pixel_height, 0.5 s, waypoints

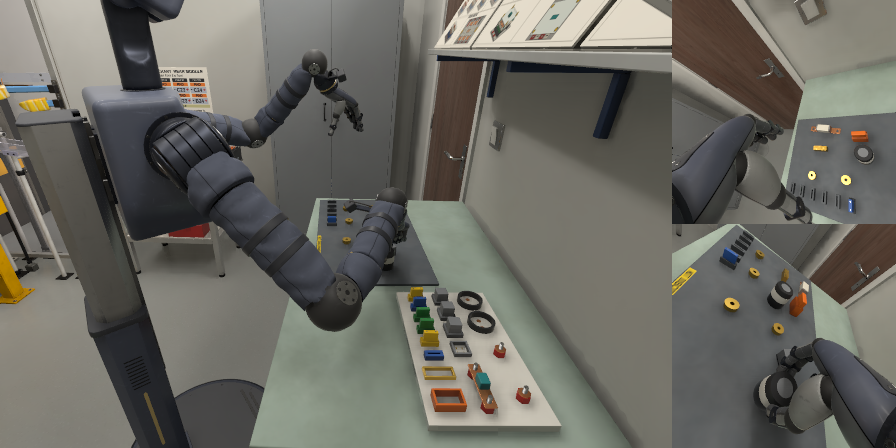R 142 511 832, 0 100 0, 26 0 96, 41, tips 15 18 124, 24 74 126, 6 75 125, -9 40 59, -21 40 53. L 33 233 1122, 0 100 0, -81 0 -59, 96, tips 15 12 123, 21 -106 124, 4 -106 125, -13 -107 122, -28 -104 102. Base. Camera 572, 0 45 89, 100 0 0

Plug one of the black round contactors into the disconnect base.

R385240096500500500485t501517497i499492499m500492498r499501498l500501499 L345129340 B500500500
